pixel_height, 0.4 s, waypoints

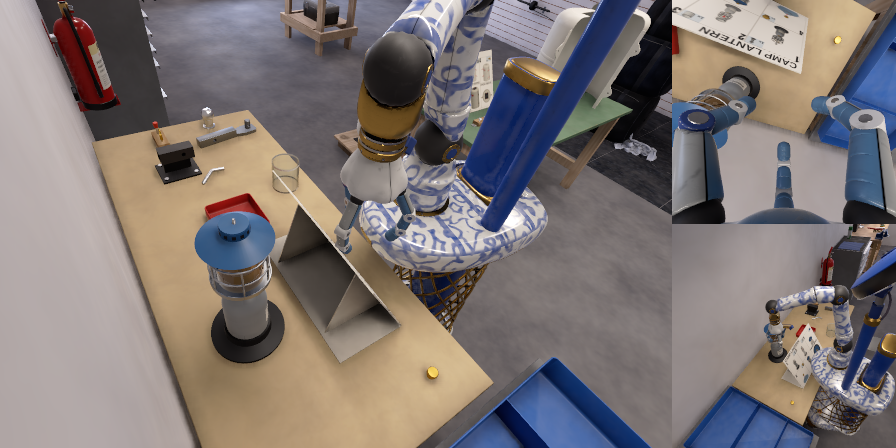R 84 409 395, 1 100 0, 40 0 -92, 71, tips 0 -44 146, 38 21 146, -38 22 146. Base. Camera 839, 7 71 70, 99 -10 0

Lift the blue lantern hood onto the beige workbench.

R270196453500500501501t500500500i500500500m500500500 B500500500
